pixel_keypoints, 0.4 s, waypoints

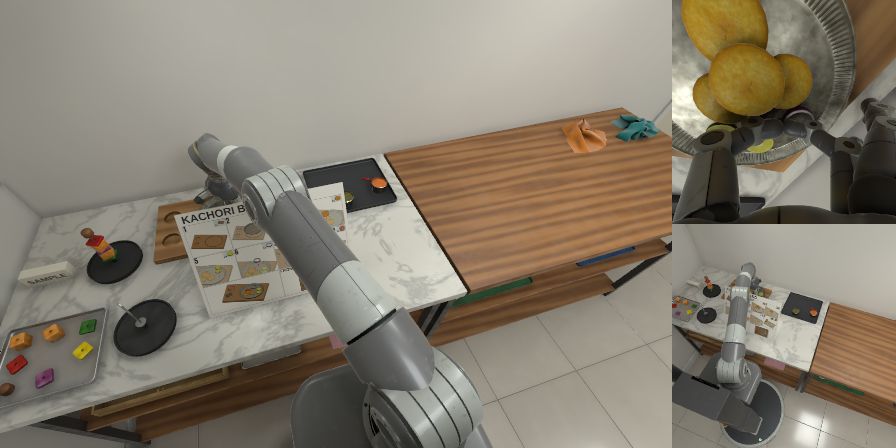R -358 -68 1092, -6 45 89, -71 -65 28, 0, tips 0 -13 158, 30 106 170, 0 9 160, -30 105 171. Base. Camera 828, 0 -64 -77

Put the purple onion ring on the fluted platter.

R388441501400474499395466502t500495500i500500500m500505500r500500500 B500500500
